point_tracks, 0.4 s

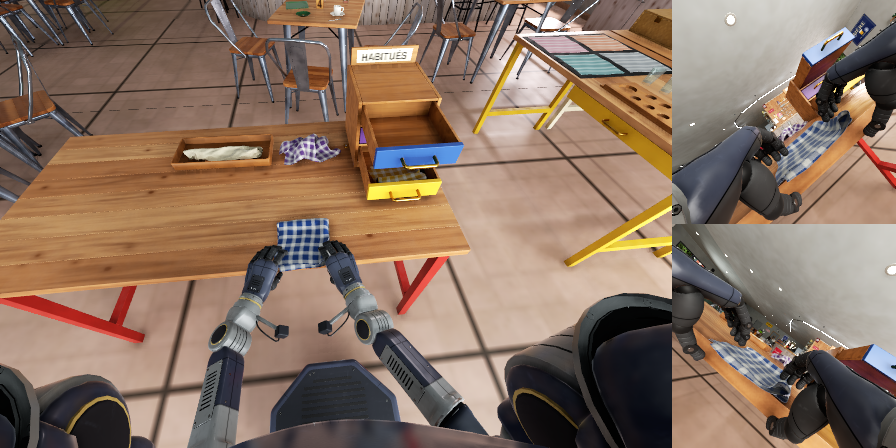R -27 106 731, -31 -13 94, -30 -93 -22, 54, tips 15 13 124, 21 81 125, 4 82 125, -13 82 121, -28 84 109. L -159 116 723, 18 -16 97, -17 97 20, 53, tips 15 -13 124, 21 -81 125, 4 -81 125, -13 -81 122, -27 -84 110. Base. Head -6 54. Camera 663, 0 -58 -81
0: (339.4, 271.9, 0.618)
1: (329.6, 270.4, 0.739)
2: (321.9, 247.9, 0.722)
3: (0.015, 0.013, 0.124)
4: (0.021, 0.081, 0.125)
5: (0.004, 0.082, 0.125)
6: (-0.013, 0.082, 0.121)
7: (-0.028, 0.084, 0.109)
10: (260.5, 278.9, 0.607)
11: (278.5, 274.8, 0.730)
12: (281.8, 251.1, 0.716)
13: (0.015, -0.013, 0.124)
14: (0.021, -0.081, 0.125)
15: (0.004, -0.081, 0.125)
16: (-0.013, -0.081, 0.122)
17: (-0.027, -0.084, 0.110)
base: (0.000, 0.000, 0.000)
head: (-0.098, 0.949)

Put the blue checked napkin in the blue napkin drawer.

0: (339.0, 273.2, 0.624)
1: (329.3, 270.5, 0.744)
2: (322.4, 250.9, 0.730)
3: (0.016, 0.022, 0.123)
4: (0.021, 0.077, 0.125)
5: (0.004, 0.079, 0.125)
6: (-0.013, 0.076, 0.121)
7: (-0.028, 0.078, 0.109)
10: (261.7, 280.8, 0.614)
11: (279.3, 276.5, 0.737)
12: (282.6, 253.7, 0.724)
13: (0.015, -0.014, 0.124)
14: (0.021, -0.080, 0.125)
15: (0.004, -0.080, 0.125)
16: (-0.012, -0.080, 0.122)
17: (-0.027, -0.083, 0.110)
